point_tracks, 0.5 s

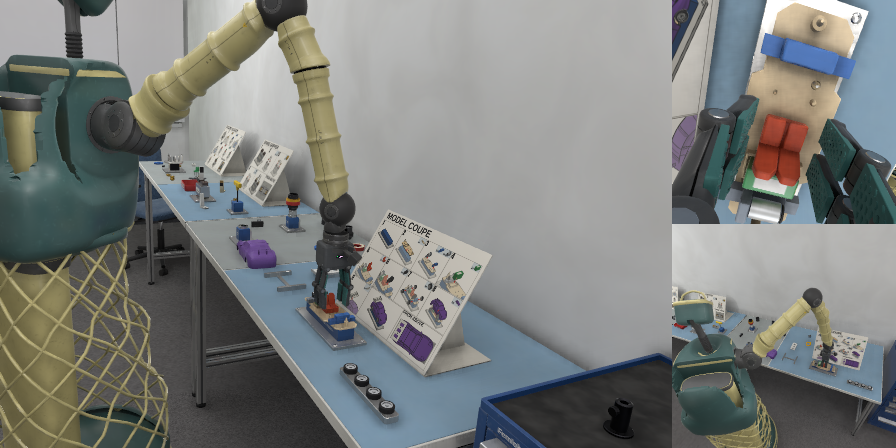R -10 185 1380, -6 96 27, -90 6 -43, 50. Base. Camera 1472, 6 -96 -26
0: (333.8, 251.2, 1.348)
1: (343.5, 295.0, 1.395)
2: (318.1, 298.3, 1.365)
base: (0.000, 0.000, 0.000)

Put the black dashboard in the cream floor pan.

0: (334.1, 241.6, 1.341)
1: (343.7, 285.9, 1.388)
2: (318.2, 289.0, 1.358)
